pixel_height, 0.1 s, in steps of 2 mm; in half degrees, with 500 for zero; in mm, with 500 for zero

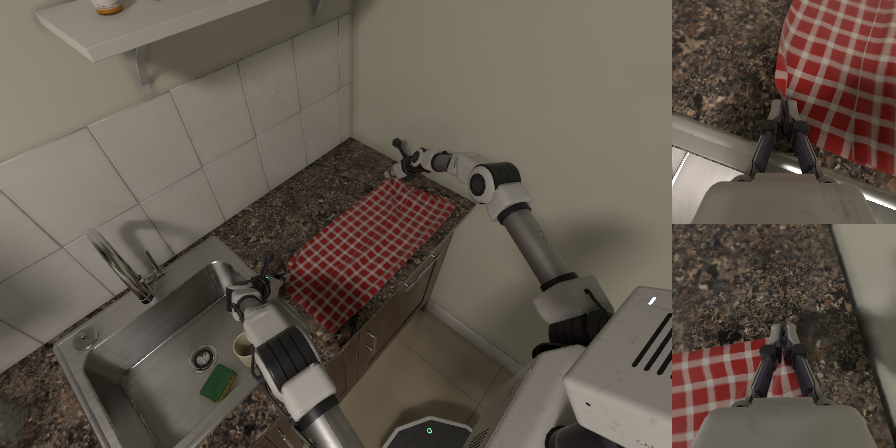R 176 884 993, -40 73 55, 81 0 59, 4. L -190 905 555, 33 67 67, 90 -1 -43, 5. Camera 1835, -3 76 64, 100 3 0

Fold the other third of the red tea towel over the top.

R390171481500503497502 L283275470500503500502
